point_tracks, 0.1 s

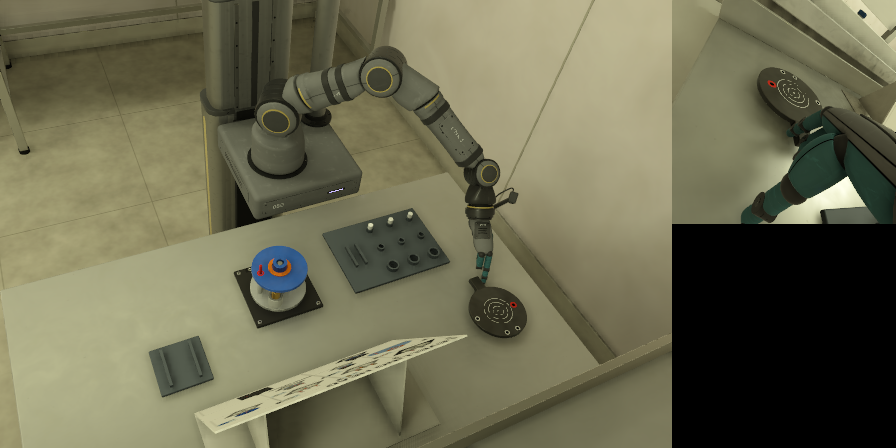R 339 93 1396, 7 69 72, -10 72 -69, 61, tips 13 -11 103, 13 89 104, 5 36 62. Base. Camera 1085, 12 -65 -75
0: (486.5, 227.5, 1.310)
1: (479.9, 250.0, 1.423)
2: (482.1, 276.7, 1.368)
3: (0.013, -0.011, 0.103)
4: (0.013, 0.089, 0.104)
5: (0.005, 0.036, 0.062)
base: (0.000, 0.000, 0.000)

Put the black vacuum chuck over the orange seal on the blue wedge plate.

0: (477.7, 229.4, 1.303)
1: (477.0, 253.7, 1.413)
2: (472.5, 279.4, 1.359)
3: (0.013, -0.010, 0.104)
